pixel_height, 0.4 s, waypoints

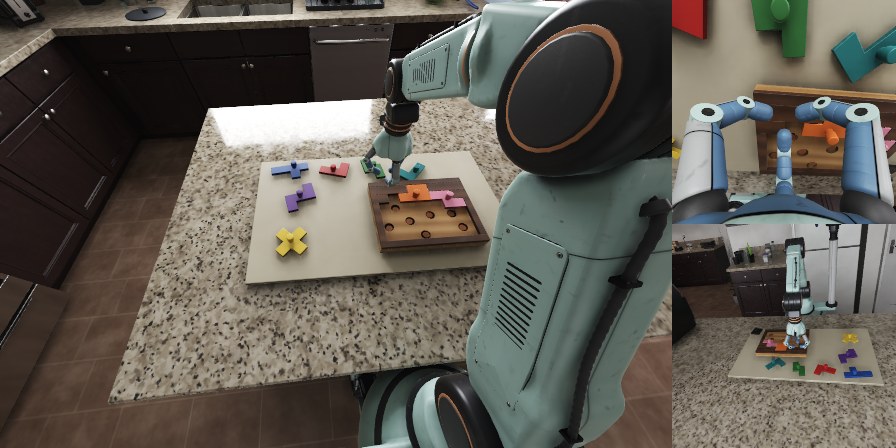R 139 473 465, 1 100 0, 94 -1 -35, 29, tips 0 -22 132, 19 11 132, -20 12 133. Base. Camera 554, 0 84 54, 100 0 0

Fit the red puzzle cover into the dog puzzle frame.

R360166081500439500499t500500500i500500500m500500500 B500500500
